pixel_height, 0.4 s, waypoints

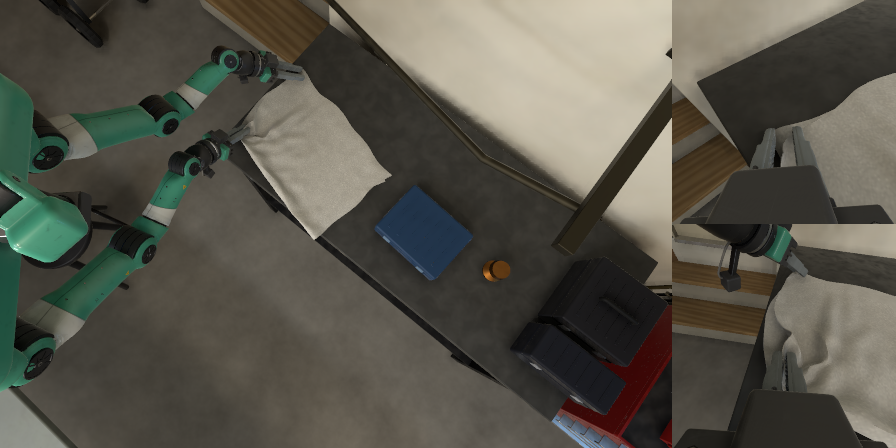R -283 1105 496, 46 59 66, 82 0 -57, 4. L -123 1119 689, 76 61 20, 26 0 -97, 20. Base. Camera 1139, -1 98 19, 100 1 0

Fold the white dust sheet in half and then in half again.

R243129034500500500496 L293073020501500496500 B500500500
